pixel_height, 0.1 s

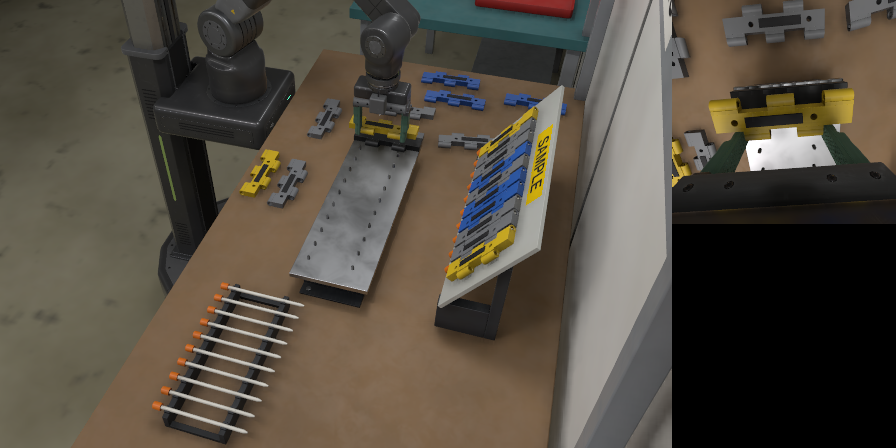R 85 898 1188, 0 100 1, 95 0 -30, 89. Base. Camera 1009, -1 70 71, 100 1 0

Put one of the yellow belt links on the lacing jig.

R381143099499500500487 B500500500
